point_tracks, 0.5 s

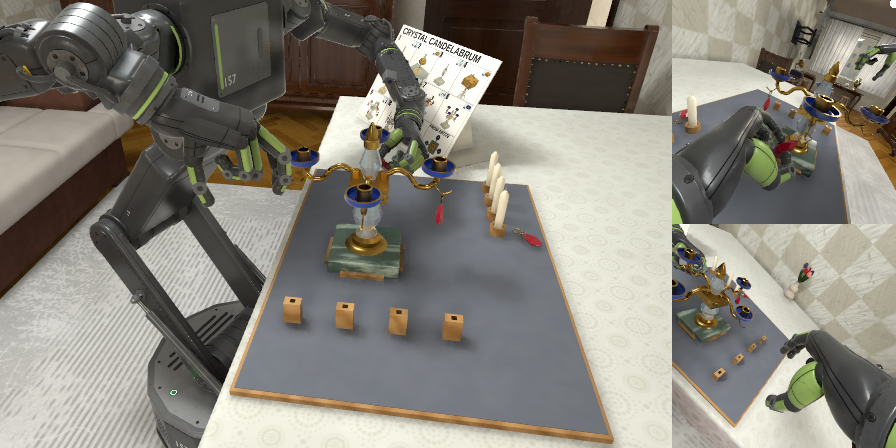R -113 -43 635, 16 81 56, 98 -22 4, 70, tips 15 4 124, 24 89 125, 6 89 125, -10 40 66, -21 39 60. L 97 -113 1069, -65 73 -23, -58 -27 77, 7, tips 17 -30 107, 18 -61 108, 6 -44 68, -10 -41 61, -21 -40 55. Base. Camera 616, 1 -84 -54
0: (212.2, 92.7, 0.568)
1: (204.3, 195.7, 0.634)
2: (277.9, 179.5, 0.637)
3: (0.015, 0.004, 0.124)
4: (0.024, 0.089, 0.125)
5: (0.006, 0.089, 0.125)
6: (-0.010, 0.040, 0.066)
7: (-0.021, 0.039, 0.060)
10: (419.1, 126.6, 1.097)
11: (378.6, 166.1, 1.080)
12: (387.3, 168.6, 1.059)
13: (0.017, -0.030, 0.107)
14: (0.018, -0.061, 0.108)
15: (0.006, -0.044, 0.068)
16: (-0.010, -0.041, 0.061)
17: (-0.021, -0.040, 0.055)
base: (0.000, 0.000, 0.000)

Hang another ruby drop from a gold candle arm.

0: (212.1, 92.8, 0.568)
1: (204.3, 195.8, 0.634)
2: (277.9, 179.6, 0.637)
10: (419.8, 128.8, 1.097)
11: (379.9, 168.5, 1.079)
12: (387.6, 170.7, 1.060)
13: (0.017, -0.032, 0.106)
14: (0.019, -0.058, 0.106)
